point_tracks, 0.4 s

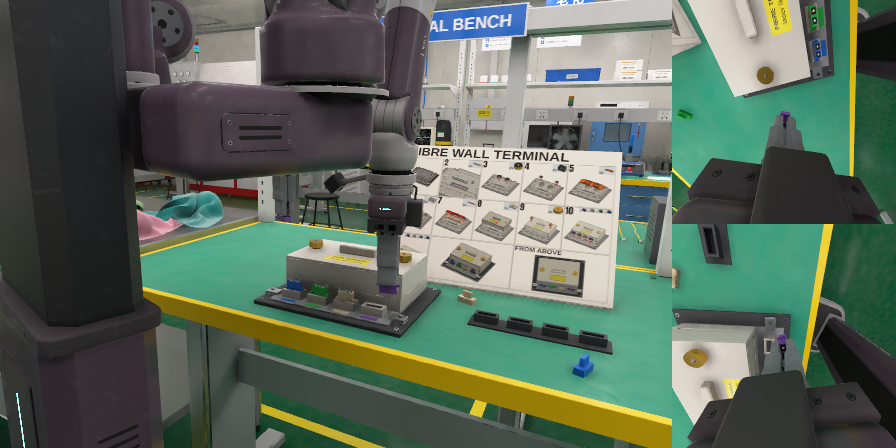R 77 75 694, -1 98 22, -25 21 -95, 8. L -99 -30 895, -2 98 21, -80 11 -59, 5. Base. Camera 308, 2 -98 -21
0: (389.7, 193.6, 0.668)
1: (388.3, 270.9, 0.707)
2: (385.6, 276.8, 0.681)
10: (282.8, 143.4, 0.870)
11: (277.6, 207.7, 0.887)
12: (288.8, 206.5, 0.902)
base: (0.000, 0.000, 0.000)

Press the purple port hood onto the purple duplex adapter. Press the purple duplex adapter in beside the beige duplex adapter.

0: (392.2, 194.3, 0.669)
1: (390.0, 272.4, 0.704)
2: (388.1, 276.6, 0.685)
10: (285.1, 143.8, 0.871)
11: (280.7, 207.9, 0.889)
12: (289.8, 207.0, 0.901)
base: (-0.014, 0.006, 0.022)
